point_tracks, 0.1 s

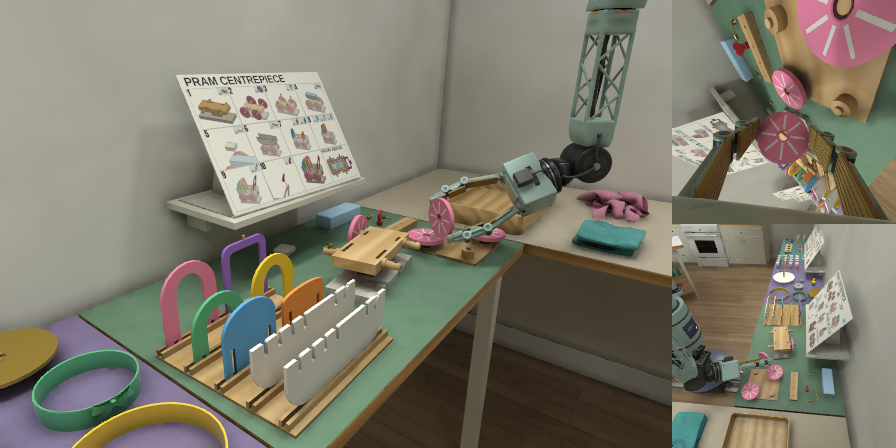R 269 -16 1098, -91 38 14, 29 86 -43, 94. Base. Camera 462, 0 -94 -34
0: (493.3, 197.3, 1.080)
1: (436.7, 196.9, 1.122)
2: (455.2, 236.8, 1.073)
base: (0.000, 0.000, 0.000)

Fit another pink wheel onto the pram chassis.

0: (494.4, 202.6, 1.063)
1: (438.3, 204.3, 1.115)
2: (452.9, 237.9, 1.050)
